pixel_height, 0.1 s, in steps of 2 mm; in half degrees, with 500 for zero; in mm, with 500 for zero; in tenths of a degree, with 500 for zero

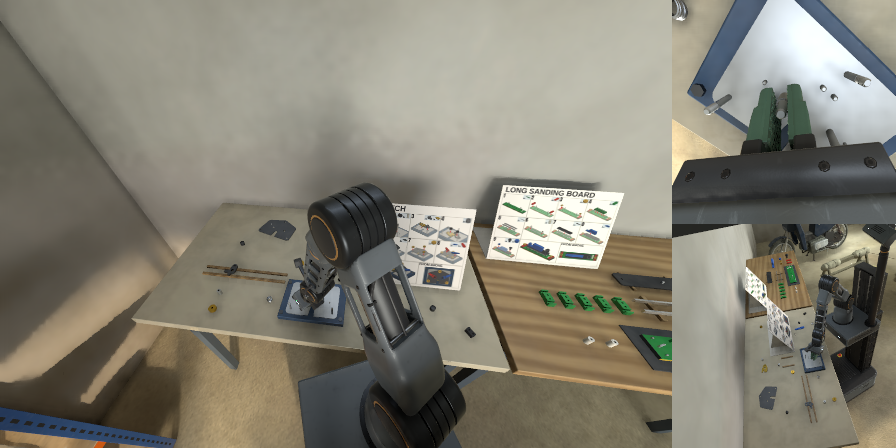R -99 706 392, -27 91 31, 76 0 65, 11. Base. Camera 1615, 0 68 73, 100 0 0

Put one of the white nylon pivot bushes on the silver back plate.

R306298453500500500490
